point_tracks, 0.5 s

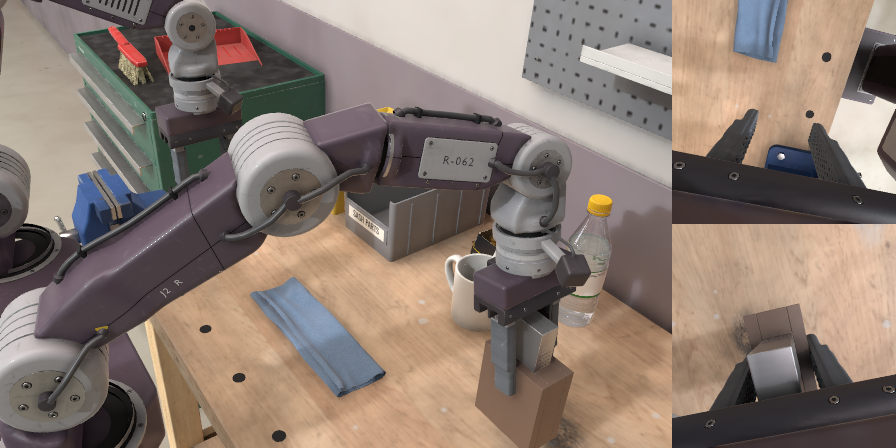R 220 173 779, 10 91 41, -84 29 -45, 50. L -195 -50 1022, 0 83 55, -85 29 -44, 59. Camera 1582, 0 -84 -55
0: (524.7, 280.9, 0.730)
1: (544.2, 359.0, 0.794)
2: (501.5, 382.4, 0.763)
10: (199.0, 118.3, 0.955)
11: (183.1, 197.4, 1.004)
12: (231.4, 183.4, 1.039)

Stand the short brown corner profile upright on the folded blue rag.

0: (471.6, 259.3, 0.756)
1: (491.5, 338.1, 0.818)
2: (454.5, 356.7, 0.792)
10: (198.6, 118.2, 0.955)
11: (182.9, 197.3, 1.004)
12: (231.1, 183.3, 1.039)
